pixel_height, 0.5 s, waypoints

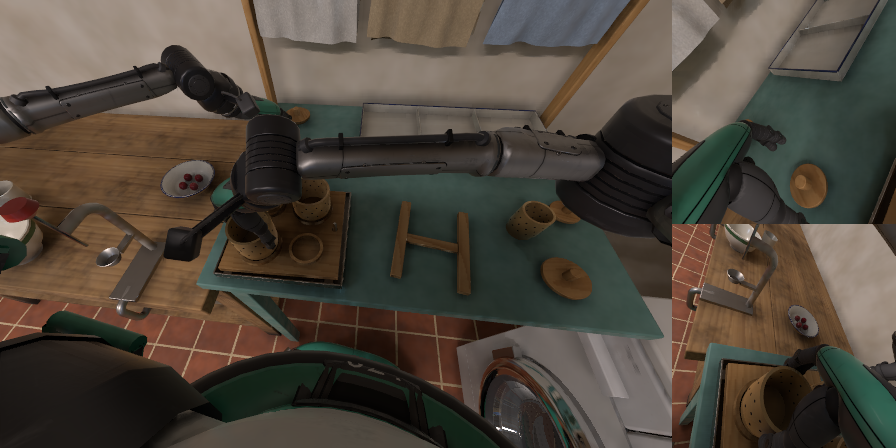R -153 347 218, 0 100 0, -81 0 59, 69, tips 15 4 125, 23 88 125, 6 89 125, -10 43 56, -22 42 51. L -152 366 462, 0 100 -1, -60 0 -80, 96, tips 15 8 124, 24 -103 125, 6 -103 125, -10 -40 66, -21 -39 60. Base. Head 14 52. Camera 431, -2 83 55, 100 2 0

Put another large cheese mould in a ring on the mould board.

R252233075500500500485t502512500i499493500m500494499r500500500l501500500 L274146065500500500501t500500500i500500500m500500500r500500499l500500500 B500500500 E500500
